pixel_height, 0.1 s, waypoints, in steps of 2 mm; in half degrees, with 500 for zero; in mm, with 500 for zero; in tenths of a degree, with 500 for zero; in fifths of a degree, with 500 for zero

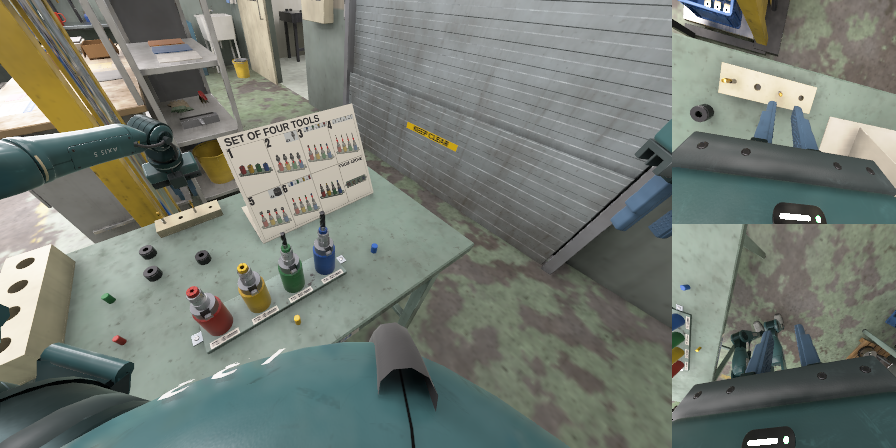R 391 213 209, 0 100 0, 95 -1 -32, 31. L -426 425 534, -17 96 24, 82 0 57, 22. Base. Head 12 46. Camera 1317, 0 72 70, 100 0 0

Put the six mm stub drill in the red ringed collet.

R644222552 L185192443500500500500 B500500500 E495497
